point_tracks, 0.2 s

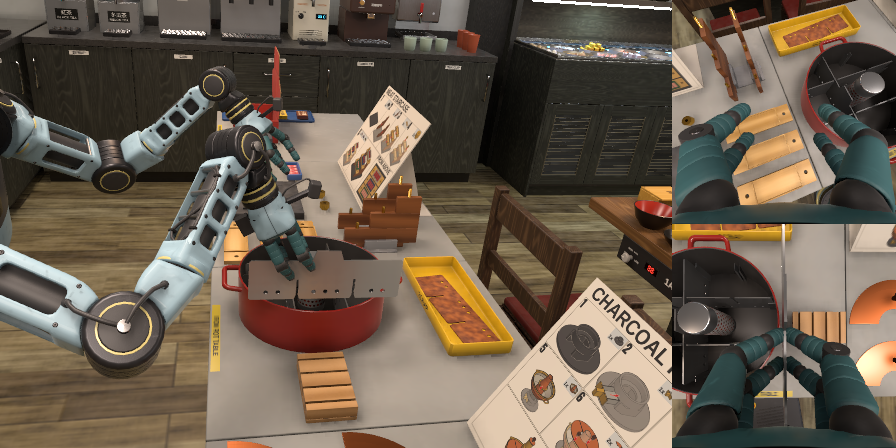R -61 69 950, 38 80 46, 18 42 -89, 0, tips 19 -5 130, 19 6 131, -19 6 130, -19 -5 130. L -115 -126 1270, 60 76 24, -18 42 -89, 69, tips 19 43 131, 19 -43 131, -19 -43 131, -19 43 131. Base. Camera 668, 7 -90 -44
0: (265.3, 205.4, 0.895)
1: (296.8, 262.3, 0.959)
2: (298.3, 268.3, 0.941)
3: (0.019, -0.005, 0.130)
4: (0.019, 0.006, 0.131)
5: (-0.019, 0.006, 0.130)
6: (-0.019, -0.005, 0.130)
10: (247.5, 121.2, 1.241)
11: (276.9, 172.5, 1.230)
12: (287.8, 158.8, 1.309)
13: (0.019, 0.043, 0.131)
14: (0.019, -0.043, 0.131)
15: (-0.019, -0.043, 0.131)
16: (-0.019, 0.043, 0.131)
base: (0.000, 0.000, 0.000)

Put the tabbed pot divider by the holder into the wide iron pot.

0: (261.9, 189.7, 0.952)
1: (293.0, 244.1, 1.015)
2: (294.4, 249.4, 0.997)
3: (0.019, 0.024, 0.109)
4: (0.019, -0.036, 0.091)
5: (-0.019, -0.036, 0.092)
6: (-0.019, 0.034, 0.093)
10: (247.3, 121.1, 1.241)
11: (276.7, 172.4, 1.230)
12: (287.6, 158.7, 1.310)
